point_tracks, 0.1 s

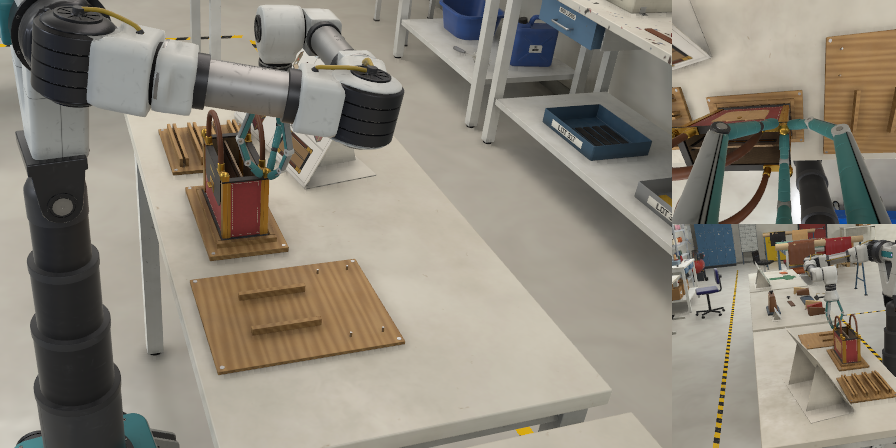R -133 -102 1572, -11 81 57, -28 53 -80, 15, tips 0 -16 199, 10 6 198, -11 7 199. Base. Camera 909, 8 -85 -53
0: (270.4, 115.1, 1.503)
1: (269.3, 166.0, 1.586)
2: (263.0, 174.6, 1.558)
3: (0.000, -0.016, 0.199)
4: (0.010, 0.006, 0.198)
5: (-0.011, 0.007, 0.199)
base: (0.000, 0.000, 0.000)

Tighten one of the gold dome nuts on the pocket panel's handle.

0: (269.6, 114.4, 1.503)
1: (267.4, 167.1, 1.580)
2: (263.5, 172.0, 1.564)
3: (0.000, -0.016, 0.200)
4: (0.010, 0.006, 0.199)
5: (-0.010, 0.006, 0.199)
